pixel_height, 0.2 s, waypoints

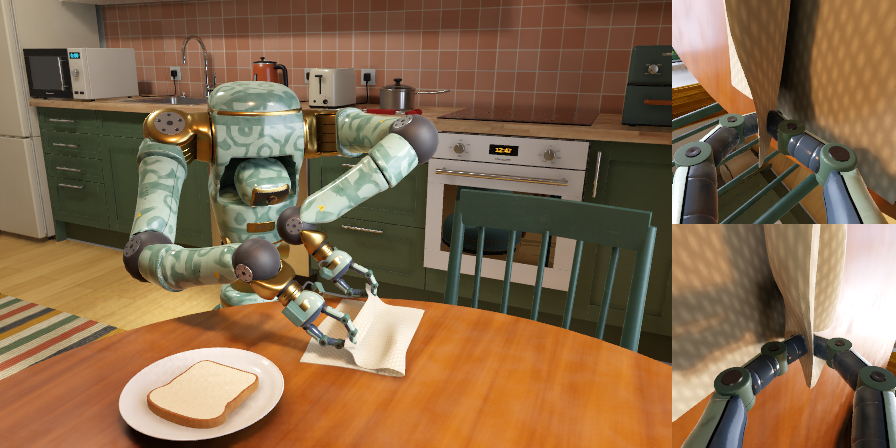R 13 393 711, 73 65 -21, 63 -76 -18, 0, tips 0 7 94, 0 13 95. L 55 395 885, 71 67 -21, -64 74 18, 0, tips 0 -6 94, 0 -11 95. Camera 417, 0 29 96, 100 0 0

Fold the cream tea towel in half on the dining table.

R345345025500500501500t500512488i500471482 L367295023t500487487i500527483
